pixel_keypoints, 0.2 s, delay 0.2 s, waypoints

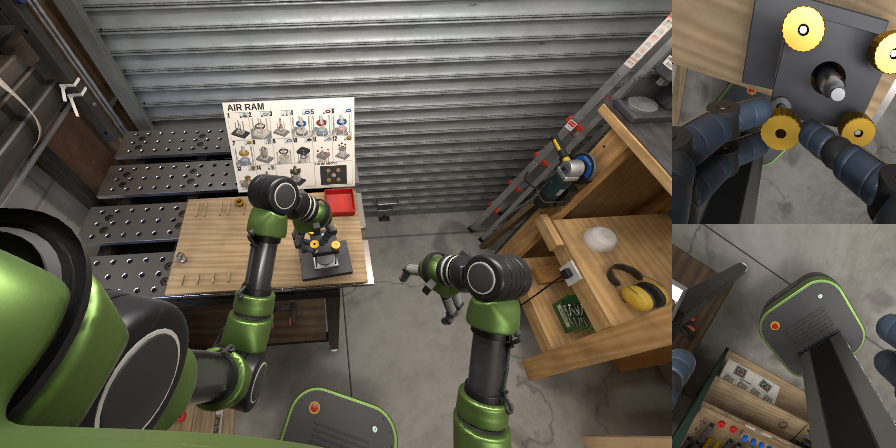R 204 165 699, 0 55 83, 69 60 -40, 109, tips 0 -64 146, 12 62 147, -12 63 147. L -53 49 786, 0 56 83, 95 -26 18, 15, tips 0 17 145, 12 -16 147, -12 -16 147. Base. Camera 859, 0 -56 -83

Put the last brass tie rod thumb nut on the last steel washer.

R603573500565577502613639498t500500500i500500500m500500500 L475488502482526500475529504t500494498i500506498m500504499 B499500500
